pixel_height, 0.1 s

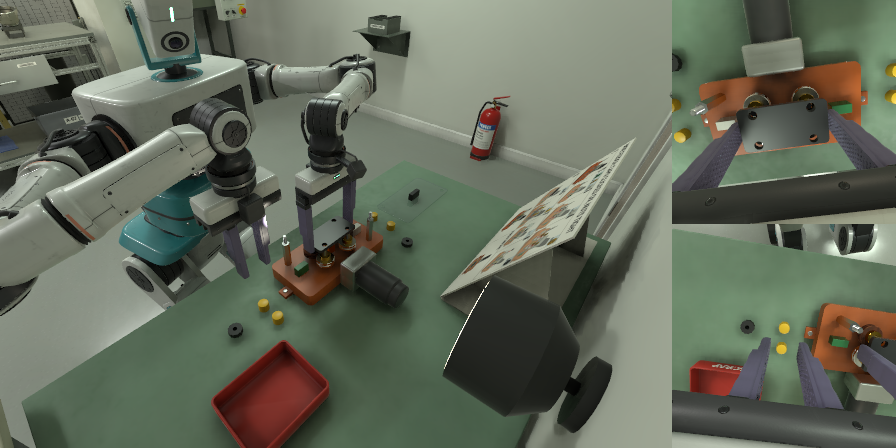R -153 441 425, 0 100 0, 69 0 73, 36. L -19 486 561, 0 100 0, -68 0 -73, 111. Base. Camera 575, -1 64 77, 100 1 0

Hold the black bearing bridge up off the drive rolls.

L328230091500500500490 B500500500
